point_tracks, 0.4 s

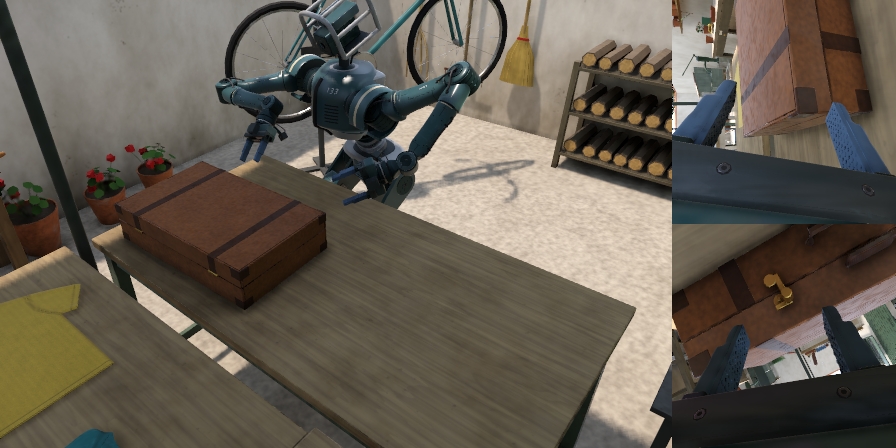R -296 -228 1884, -34 91 -23, 73 10 -67, 65. L 16 -101 1628, -92 36 15, 38 75 53, 80. Base. Camera 1013, -2 -83 -56
0: (262.1, 126.6, 1.912)
1: (241.6, 156.7, 1.912)
2: (257.1, 157.1, 1.855)
10: (378.1, 174.0, 1.610)
11: (346.7, 202.0, 1.654)
12: (334.1, 175.7, 1.601)
base: (0.000, 0.000, 0.000)

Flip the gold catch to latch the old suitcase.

0: (262.0, 126.6, 1.912)
1: (241.5, 156.7, 1.912)
2: (257.0, 157.2, 1.855)
10: (378.1, 174.0, 1.610)
11: (346.7, 201.9, 1.655)
12: (334.1, 175.6, 1.601)
base: (-0.017, 0.000, 0.000)
